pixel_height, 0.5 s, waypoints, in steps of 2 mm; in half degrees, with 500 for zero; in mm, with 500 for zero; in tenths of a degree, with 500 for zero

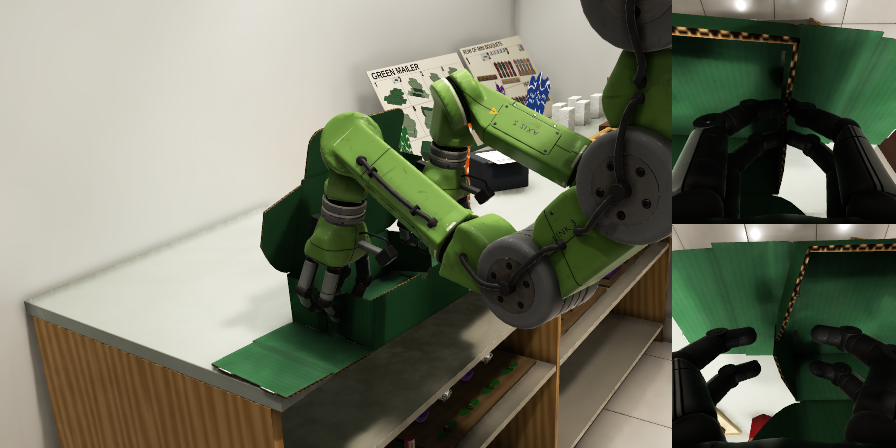R 131 434 1179, -17 97 15, -67 0 -75, 46, tips 18 -31 131, 18 31 131, -18 32 130, -18 -31 130. L -37 453 989, -17 97 14, -63 0 -77, 0, tips 17 5 145, 18 -8 137, -18 -6 140, -18 8 141. Base. Camera 1297, -2 31 95, 100 7 0

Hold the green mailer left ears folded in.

R432261416500500500499t500500500i500500500m500499500r500500500 L329309422500500500500t500484492i500514493m500508496r500490495 B499500500
